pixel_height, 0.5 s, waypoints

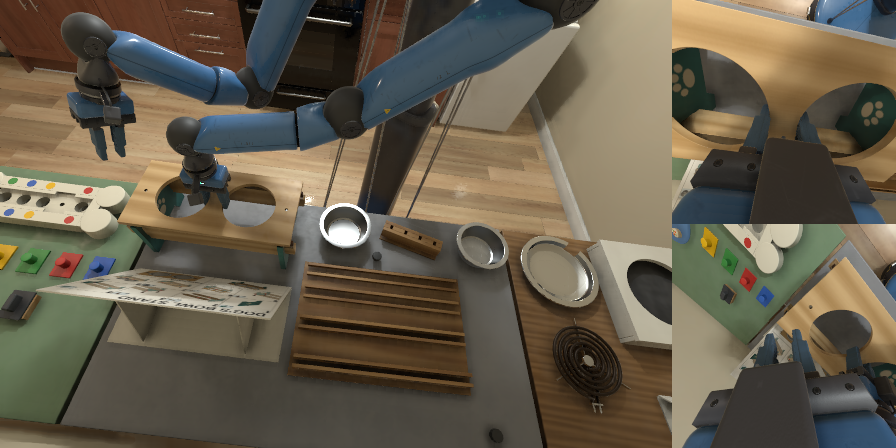R -449 526 478, -24 93 -28, 65 37 67, 24. L -258 675 461, 0 100 1, 99 0 -11, 37. Base. Camera 833, 7 86 51, 100 -8 0

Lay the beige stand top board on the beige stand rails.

R110150308 L217202150500500500463 B500500500
